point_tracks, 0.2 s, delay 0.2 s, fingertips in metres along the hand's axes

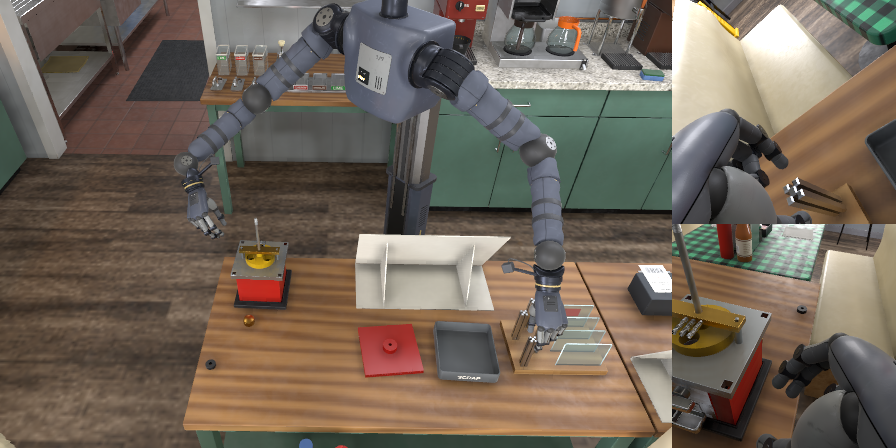R -355 12 1590, 51 69 51, -9 63 -77, 41, tips 15 19 124, 24 75 125, 6 75 125, -10 40 66, -21 39 60. L 510 293 1328, -1 76 66, 2 -66 76, 26, tips 15 -18 124, 15 -75 125, 6 -44 74, -10 -40 66, -21 -39 60. Base. Camera 2000, 1 -76 -65
0: (194.5, 198.9, 1.529)
1: (222.2, 220.7, 1.613)
2: (217.1, 233.3, 1.566)
3 thumb: (0.015, 0.019, 0.124)
4 index: (0.024, 0.075, 0.125)
5 middle: (0.006, 0.075, 0.125)
6 ring: (-0.010, 0.040, 0.066)
7 little: (-0.021, 0.039, 0.060)
10: (546.1, 306.6, 1.250)
11: (530.8, 329.6, 1.346)
12: (535.6, 344.4, 1.311)
13 thumb: (0.015, -0.018, 0.124)
14 index: (0.015, -0.075, 0.125)
15 middle: (0.006, -0.044, 0.074)
16 ring: (-0.010, -0.040, 0.066)
17 little: (-0.021, -0.039, 0.060)
base: (0.000, 0.000, 0.000)

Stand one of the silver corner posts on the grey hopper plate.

0: (194.5, 199.0, 1.528)
1: (222.2, 220.8, 1.613)
2: (217.1, 233.4, 1.566)
3 thumb: (0.015, 0.018, 0.124)
10: (543.9, 310.5, 1.264)
11: (528.7, 333.2, 1.360)
12: (533.5, 347.9, 1.324)
13 thumb: (0.015, -0.019, 0.124)
17 little: (-0.022, -0.039, 0.060)
